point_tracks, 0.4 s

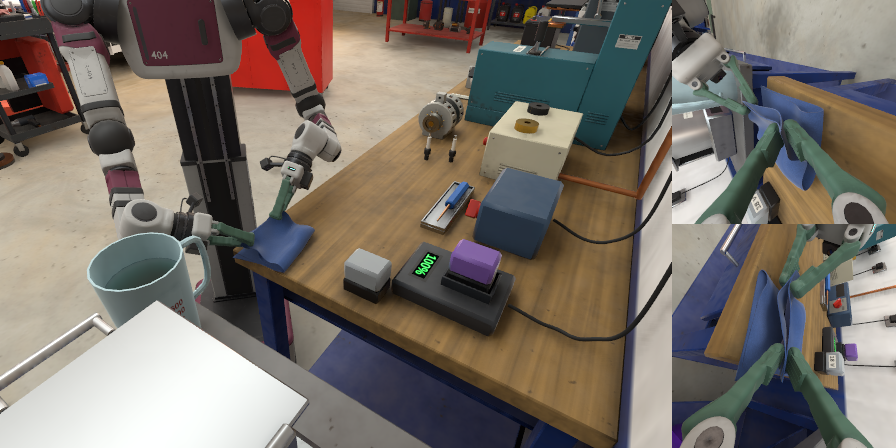R -193 35 848, 84 20 50, 54 -36 -76, 3. L -139 -22 923, -35 91 -20, 0 22 98, 3. Camera 1453, 0 -81 -59
0: (188.7, 228.9, 0.788)
1: (243.9, 241.0, 0.857)
2: (247.8, 237.5, 0.840)
10: (295.1, 168.6, 0.947)
11: (276.8, 214.9, 0.934)
12: (275.4, 212.7, 0.912)

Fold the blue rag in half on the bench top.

0: (185.3, 230.8, 0.796)
1: (240.0, 243.1, 0.866)
2: (244.2, 239.0, 0.847)
10: (292.2, 170.3, 0.961)
11: (274.7, 216.1, 0.946)
12: (272.2, 213.7, 0.927)
